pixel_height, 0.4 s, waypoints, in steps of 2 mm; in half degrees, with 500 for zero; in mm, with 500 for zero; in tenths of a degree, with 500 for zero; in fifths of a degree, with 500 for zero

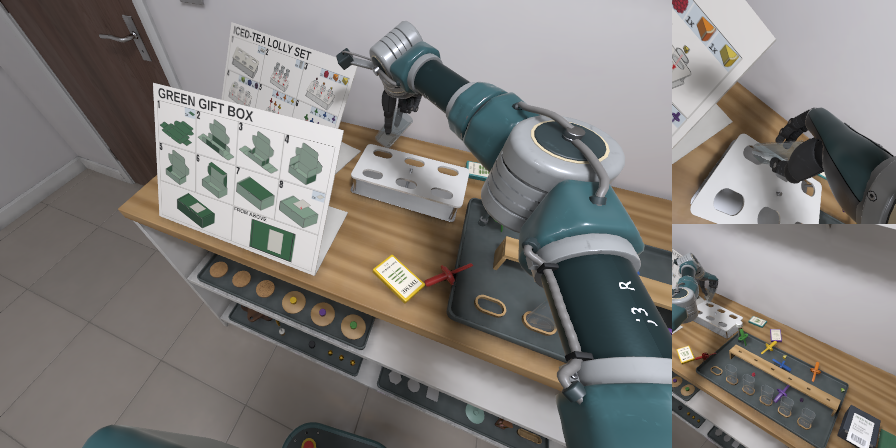R 133 414 624, 3 100 -3, 37 2 93, 21, tips 17 26 124, 24 63 125, 6 63 125, -10 43 56, -22 42 51. Base. Head 15 52. Camera 1446, 0 79 61, 100 0 0

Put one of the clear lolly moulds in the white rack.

R419129517494496478485t498514496i499492498m500494497r500500500l501499501 B500500500
